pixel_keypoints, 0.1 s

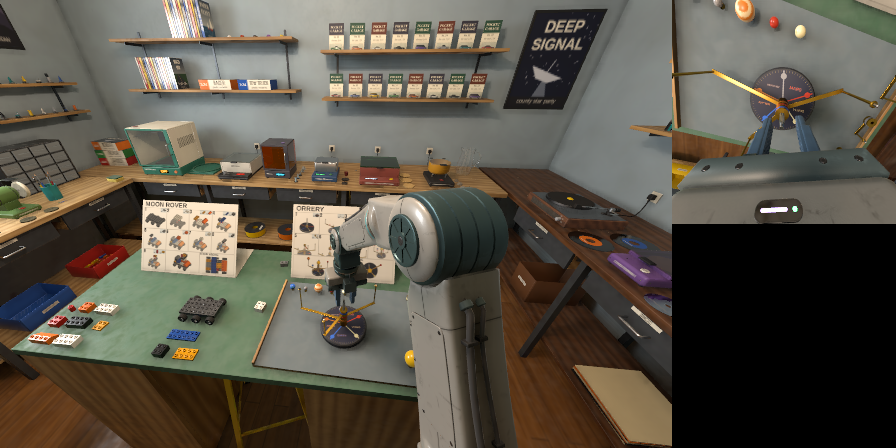R 27 227 725, 0 85 53, 97 -13 22, 33. Base. Camera 717, 0 -85 -53

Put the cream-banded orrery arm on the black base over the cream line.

R521544485511591494528591479 B500500500
